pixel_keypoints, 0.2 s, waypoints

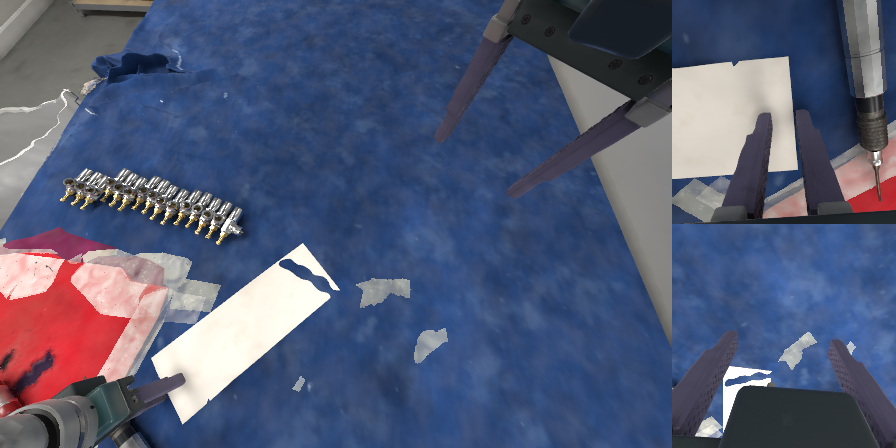R 148 -69 227, 0 36 93, 66 70 -27, 80. L -254 248 338, -1 37 93, -77 60 -24, 21. Camera 1239, 0 -36 -93

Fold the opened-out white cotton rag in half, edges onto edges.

R785172501 L250799512323756513341733504
